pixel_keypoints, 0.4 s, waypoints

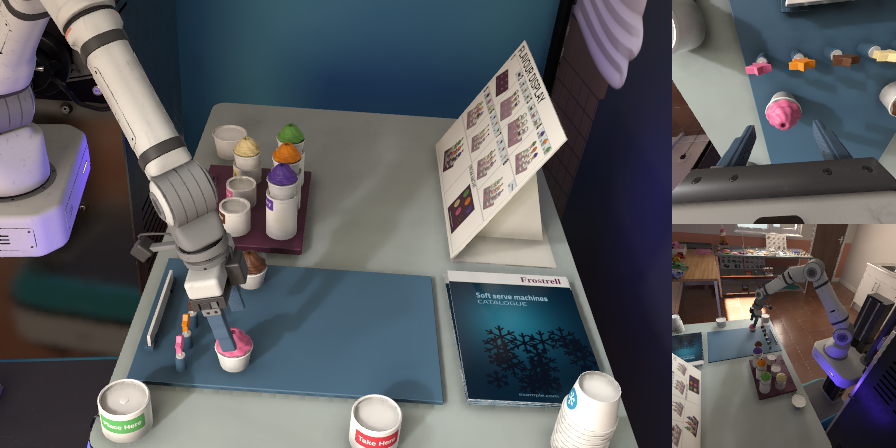R -149 141 1117, 20 81 56, 4 -58 82, 75. Camera 853, 6 -82 -57

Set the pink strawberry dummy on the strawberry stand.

R374587525392715524402648522
